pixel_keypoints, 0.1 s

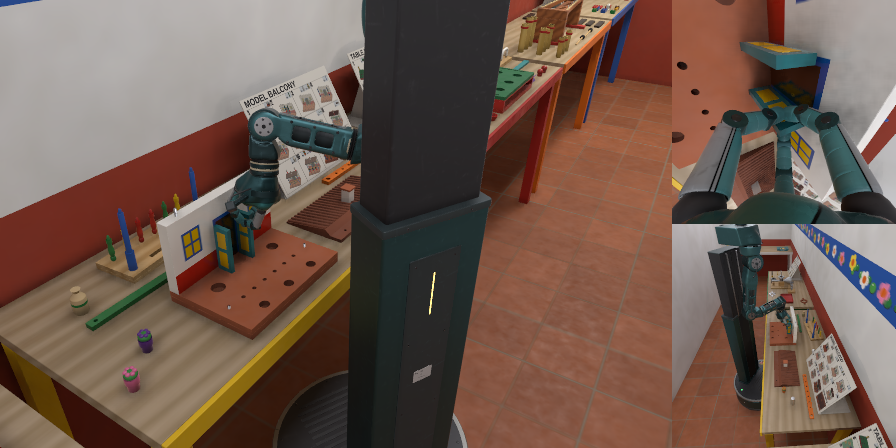R -207 -10 1239, -40 57 72, -36 -82 44, 4, tips 0 -7 149, 5 3 151, -15 9 153. Base. Camera 774, 0 -85 -53

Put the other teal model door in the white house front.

R424444501410501500406484502t500512493i480488484m525485483 B500500500
